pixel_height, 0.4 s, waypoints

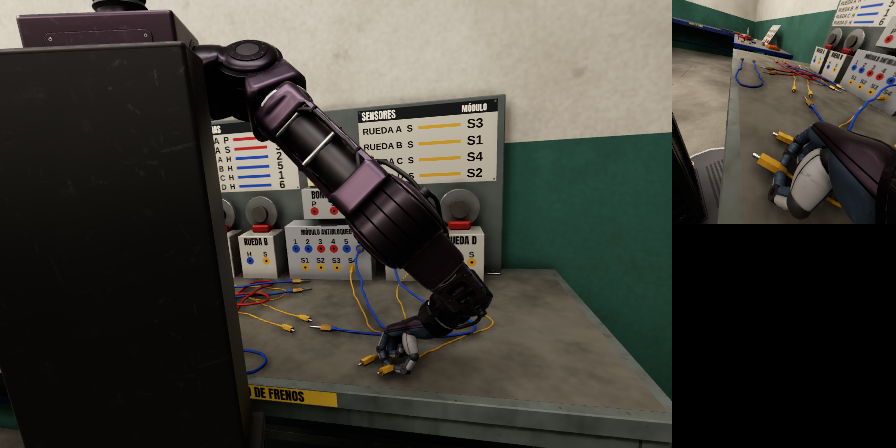R 68 420 611, -35 90 -27, -61 0 79, 2, tips 15 27 90, 16 44 91, 5 38 52, -9 36 47, -18 35 43. Base. Camera 423, -2 22 97, 100 7 0

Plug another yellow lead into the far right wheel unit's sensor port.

R427361026499548500498t501511495i502489493m500499500r500500500l500500500 B500500500
